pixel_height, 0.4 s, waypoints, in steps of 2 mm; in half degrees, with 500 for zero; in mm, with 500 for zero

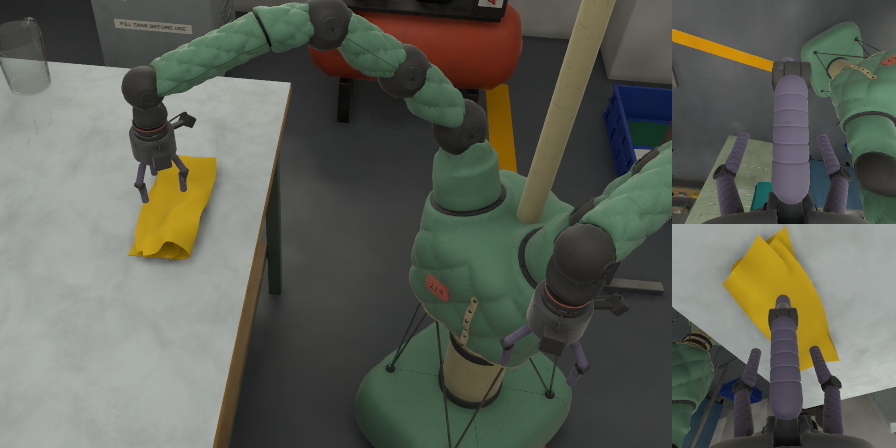R -309 1091 1097, 0 100 0, -100 0 6, 77. L 350 982 640, 0 100 0, -64 0 77, 102. Camera 2027, 3 73 68, 100 -4 0

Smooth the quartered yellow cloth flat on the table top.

R167202457500462500491 L539356523500500500500
